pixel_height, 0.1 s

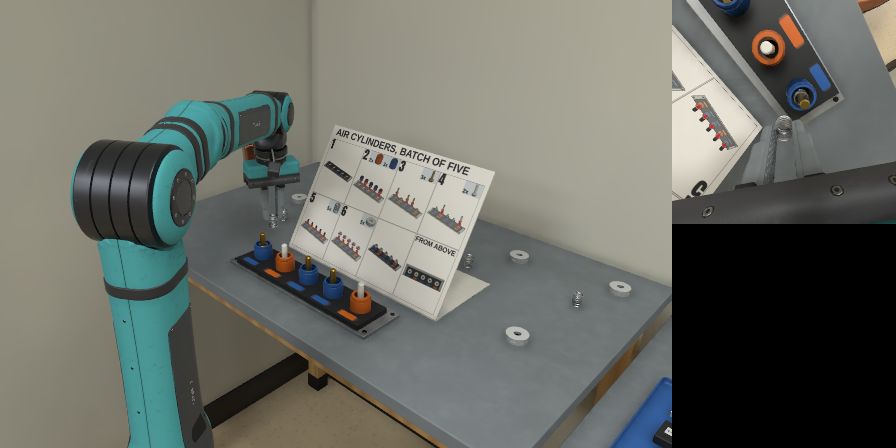R -131 552 1197, -1 100 0, -92 0 -39, 18. Base. Camera 664, 1 43 90, 100 -1 0

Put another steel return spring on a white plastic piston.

R280220122499500499492
